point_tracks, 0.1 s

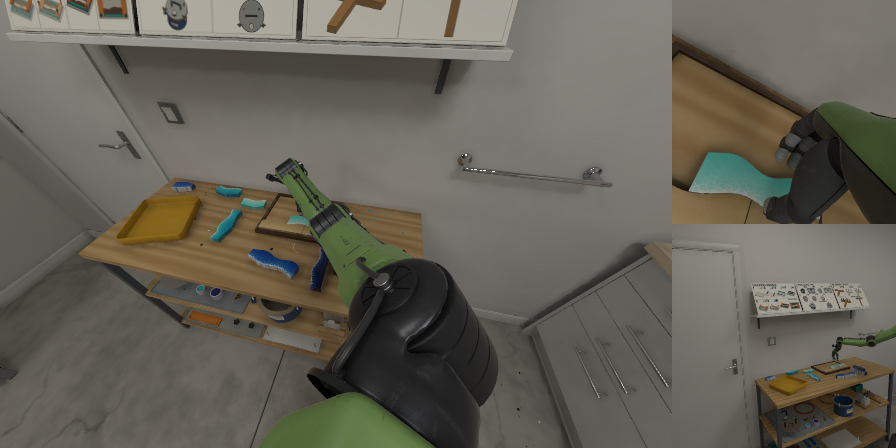R -124 -59 897, -4 82 57, 42 -50 76, 40, tips 15 19 124, 24 74 126, 6 74 125, -10 40 66. Base. Head -57 46. Camera 1548, 0 -70 -72
0: (302.6, 180.3, 0.829)
1: (299.9, 211.6, 0.874)
2: (307.8, 204.9, 0.919)
3: (0.015, 0.019, 0.124)
4: (0.024, 0.074, 0.126)
5: (0.006, 0.074, 0.125)
6: (-0.010, 0.040, 0.066)
base: (0.000, 0.000, 0.000)
head: (-1.000, 0.801)

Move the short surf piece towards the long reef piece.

0: (303.2, 179.9, 0.826)
1: (300.4, 211.4, 0.871)
2: (308.2, 204.6, 0.916)
5: (0.006, 0.075, 0.125)
6: (-0.010, 0.040, 0.065)
base: (0.019, 0.000, 0.011)
